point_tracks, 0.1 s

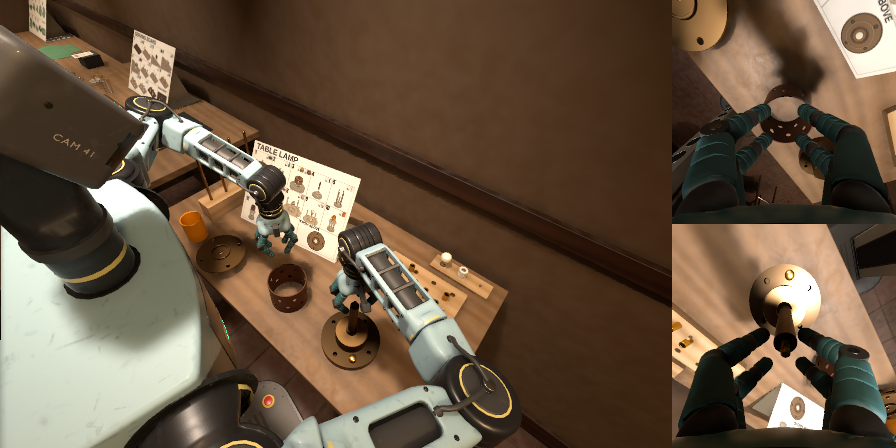R 42 188 750, -2 69 73, -98 13 -15, 28, tips 19 -22 131, 19 22 131, -19 21 131, -19 -21 131. L -162 62 856, -2 69 72, 95 -22 24, 27, tips 19 22 131, 19 -21 131, -19 -21 131, -19 21 131. Base. Camera 857, 2 -69 -72
0: (355.6, 272.0, 0.662)
1: (361.9, 298.5, 0.753)
2: (342.6, 301.9, 0.746)
3: (0.019, -0.022, 0.131)
4: (0.019, 0.022, 0.131)
5: (-0.019, 0.021, 0.131)
6: (-0.019, -0.021, 0.131)
10: (271.3, 214.6, 0.769)
11: (285.1, 243.3, 0.862)
12: (268.5, 247.3, 0.850)
13: (0.019, 0.022, 0.131)
14: (0.019, -0.021, 0.131)
15: (-0.019, -0.021, 0.131)
16: (-0.019, 0.021, 0.131)
base: (0.000, 0.000, 0.000)

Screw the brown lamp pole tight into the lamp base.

0: (351.4, 273.8, 0.658)
1: (355.0, 295.7, 0.758)
2: (341.7, 308.4, 0.733)
4: (0.019, 0.023, 0.131)
6: (-0.019, -0.022, 0.131)
10: (271.3, 214.7, 0.769)
11: (285.2, 243.3, 0.862)
12: (268.4, 247.3, 0.850)
14: (0.019, -0.022, 0.131)
